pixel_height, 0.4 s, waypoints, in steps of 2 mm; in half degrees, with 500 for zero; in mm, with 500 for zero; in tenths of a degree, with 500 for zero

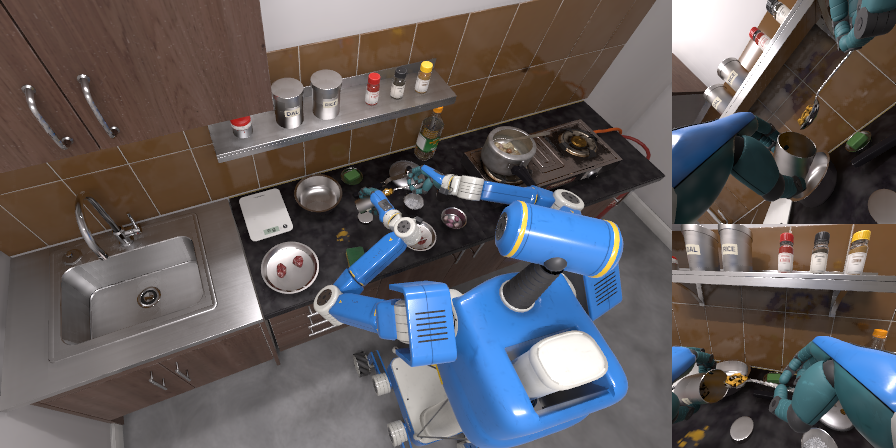R 284 1045 845, -67 74 0, -23 -21 95, 0, tips 18 35 106, 19 53 109, 7 44 67. L 146 1085 796, -38 79 48, 42 61 -67, 46, tips 16 -18 124, 21 -79 125, 3 -78 126. Base. Camera 2105, 3 84 55, 100 -3 0

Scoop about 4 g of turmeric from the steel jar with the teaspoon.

R432174543500530501501t500503499i501497498m500500500 L369202508500504493486t502464489i500518497m501518495 B500500500
